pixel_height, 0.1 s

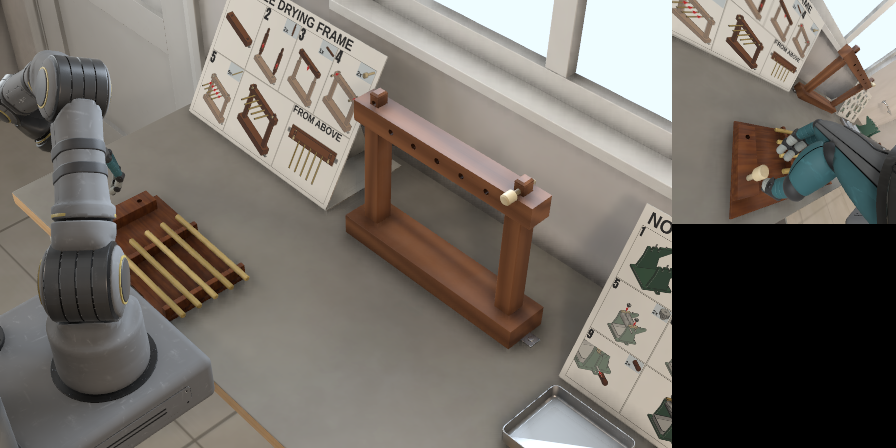R -430 1176 1423, 0 100 0, 100 0 -5, 36, tips 12 15 104, 18 63 106, 3 63 106. Base. Camera 1280, -1 67 75, 100 2 0

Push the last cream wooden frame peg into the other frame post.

R098185102500500500501t500500500i500500500m500500500 B500500500
